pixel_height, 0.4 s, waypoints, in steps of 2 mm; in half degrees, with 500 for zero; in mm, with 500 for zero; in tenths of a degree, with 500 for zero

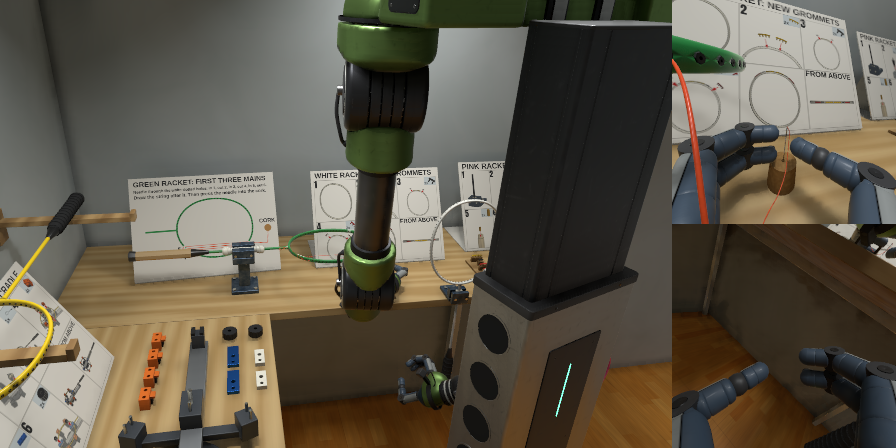R 211 924 1072, -54 22 81, 60 -58 56, 29, tips 0 -23 130, 12 22 131, -12 22 131. L 167 728 1318, 10 4 99, 99 0 -10, 11, tips 0 15 129, 12 -13 130, -12 -14 130. Base. Camera 1561, 1 42 91, 100 -3 0

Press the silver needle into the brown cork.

R403371318500500500501t500500499i500500500m500500499 L384263416500500500514t500509500i500491500m500491500 B500500500
